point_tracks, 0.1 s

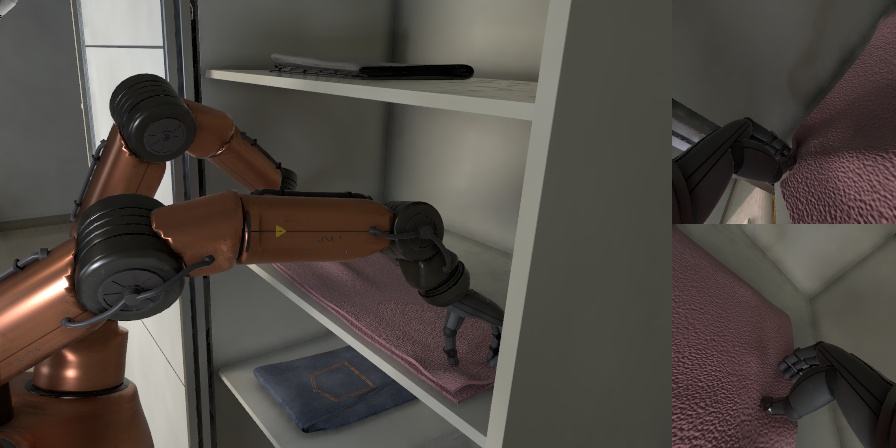R 182 178 697, -1 95 31, 99 -3 12, 39, tips 12 13 104, 18 66 105, 3 65 105, -10 66 102. L -186 20 1157, -22 79 58, 46 60 -65, 0, tips 13 -37 102, 15 -48 105, 3 -47 105, -11 -42 102. Camera 1373, 3 -95 -30
0: (480.7, 273.6, 0.659)
1: (450.7, 358.1, 0.693)
2: (493.6, 355.2, 0.701)
3: (0.012, 0.013, 0.104)
4: (0.018, 0.066, 0.105)
5: (0.003, 0.065, 0.105)
6: (-0.010, 0.066, 0.102)
10: (257.8, 187.2, 1.088)
11: (252.3, 235.0, 1.150)
12: (249.1, 229.4, 1.163)
13: (0.013, -0.037, 0.102)
14: (0.015, -0.048, 0.105)
15: (0.003, -0.047, 0.105)
16: (-0.011, -0.042, 0.102)

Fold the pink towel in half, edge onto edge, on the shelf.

0: (480.8, 276.2, 0.661)
1: (450.3, 360.3, 0.695)
2: (493.4, 357.6, 0.702)
3: (0.013, 0.013, 0.104)
5: (0.003, 0.066, 0.105)
10: (256.4, 187.0, 1.094)
11: (251.0, 234.6, 1.156)
12: (247.8, 229.1, 1.169)
13: (0.017, -0.060, 0.089)
14: (0.017, -0.030, 0.097)
15: (0.004, -0.039, 0.101)
